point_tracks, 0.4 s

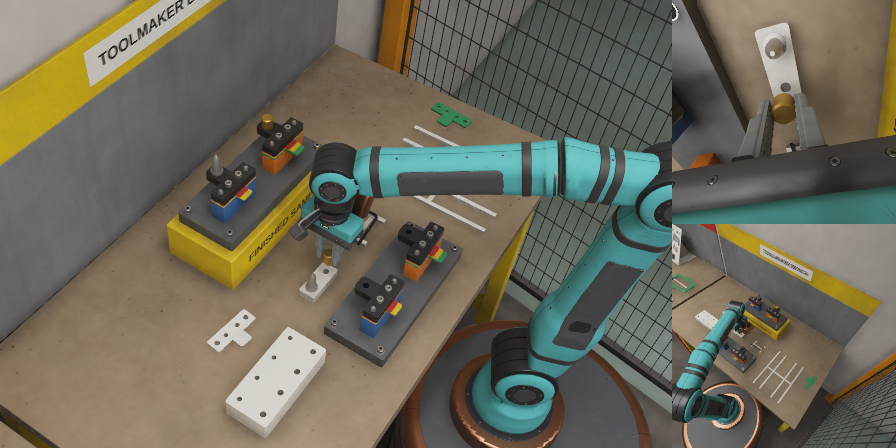R -14 59 1565, -6 65 76, -84 -45 32, 23. Camera 1292, 7 -65 -76
0: (331.4, 212.2, 1.475)
1: (337.1, 258.7, 1.559)
2: (318.4, 248.4, 1.572)

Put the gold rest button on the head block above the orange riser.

0: (349.2, 188.0, 1.436)
1: (348.8, 234.2, 1.524)
2: (339.8, 229.3, 1.530)
